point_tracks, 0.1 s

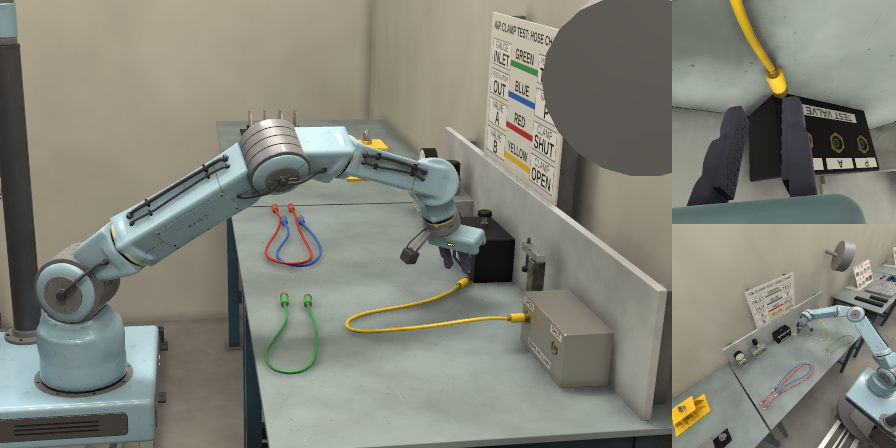R 219 73 1806, 25 77 59, -79 -19 58, 27. Base. Camera 1519, 2 -95 -30
0: (438.3, 212.3, 1.736)
1: (460.5, 263.8, 1.793)
2: (439.4, 258.6, 1.820)
base: (0.000, 0.000, 0.000)

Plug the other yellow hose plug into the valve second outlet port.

0: (441.9, 221.6, 1.756)
1: (464.3, 271.7, 1.813)
2: (443.7, 266.3, 1.841)
